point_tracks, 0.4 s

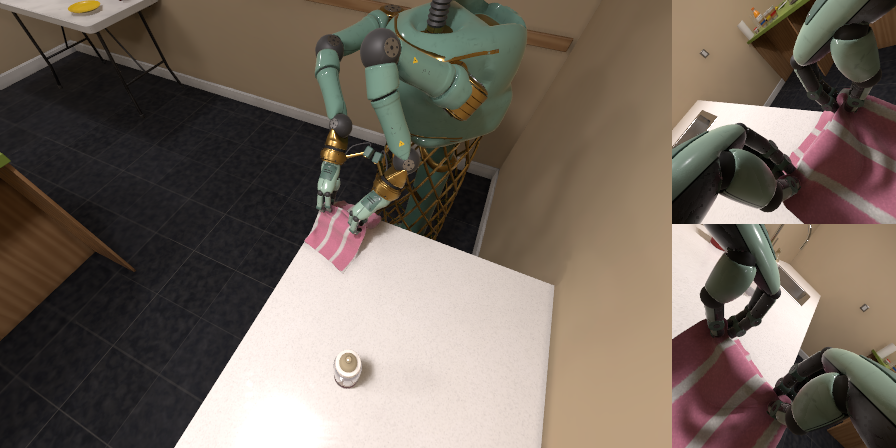R -16 -46 804, 2 68 73, -43 67 -61, 0, tips 14 36 102, 19 47 104, 4 49 104. L 60 3 769, -3 54 84, 77 -52 37, 0, tips 14 -37 102, 17 -48 104, 4 -48 103. Camera 714, 0 -57 -82
0: (327.1, 168.0, 0.716)
1: (330.4, 202.9, 0.810)
2: (327.0, 207.7, 0.798)
3: (0.014, 0.036, 0.102)
4: (0.019, 0.047, 0.104)
5: (0.004, 0.049, 0.104)
10: (364.4, 194.6, 0.668)
11: (361.9, 222.3, 0.772)
12: (355.9, 226.5, 0.765)
13: (0.014, -0.037, 0.102)
14: (0.017, -0.048, 0.104)
15: (0.004, -0.048, 0.103)

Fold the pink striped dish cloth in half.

0: (324.4, 153.8, 0.665)
1: (323.2, 197.4, 0.748)
2: (319.9, 201.6, 0.734)
3: (0.015, 0.049, 0.097)
4: (0.017, 0.036, 0.101)
5: (0.004, 0.045, 0.103)
10: (362.0, 183.3, 0.609)
11: (357.9, 216.6, 0.711)
12: (351.6, 221.1, 0.703)
13: (0.015, -0.049, 0.096)
14: (0.017, -0.038, 0.100)
15: (0.004, -0.046, 0.102)
